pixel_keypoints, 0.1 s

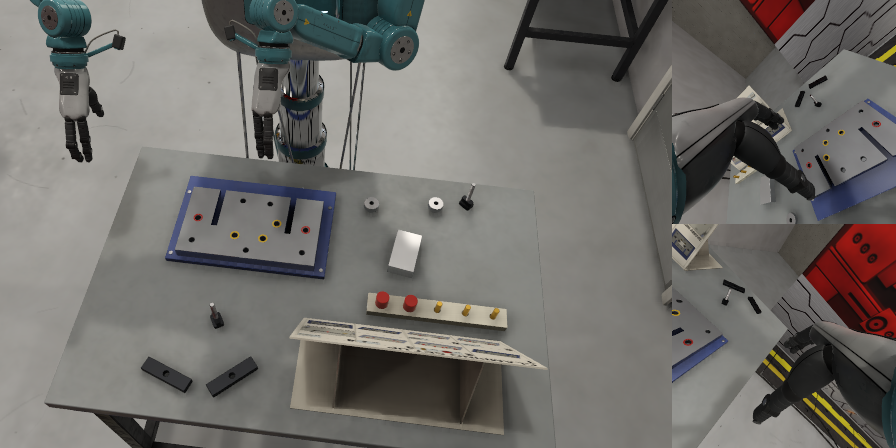R -486 -180 1183, -3 55 84, -3 84 -55, 96, tips 15 -12 123, 21 106 124, 4 106 125. L -135 -185 1163, -3 54 84, 3 -84 55, 96, tips 15 12 123, 21 -106 124, 4 -106 125. Base. Camera 1180, 4 -54 -84

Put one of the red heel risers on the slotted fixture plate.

R239299499265332499251399499 L428291499435327499430393500 B501500500
